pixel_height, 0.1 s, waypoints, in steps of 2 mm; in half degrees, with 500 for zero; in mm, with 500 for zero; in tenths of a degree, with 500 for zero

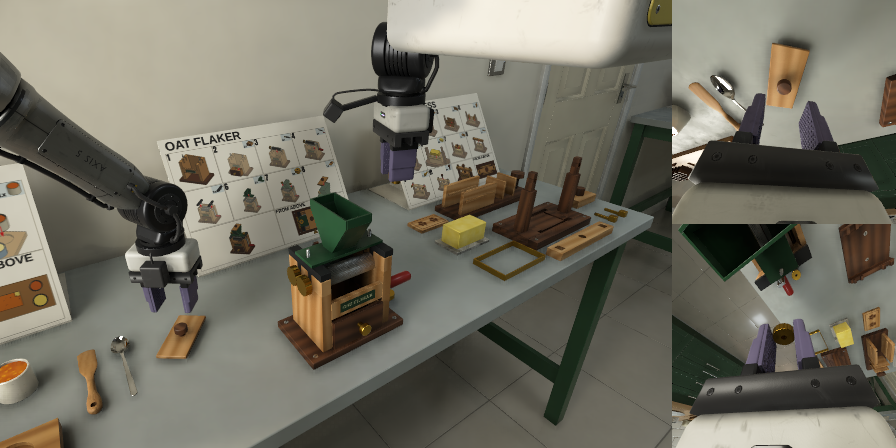R 95 216 616, 1 100 0, -25 0 97, 25. L -269 414 543, 0 100 0, 100 0 -3, 44. Base. Camera 1349, 0 45 89, 100 1 0

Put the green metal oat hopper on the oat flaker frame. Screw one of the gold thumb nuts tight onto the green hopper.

R368174567499512501494 L173299468500500500500 B500500500
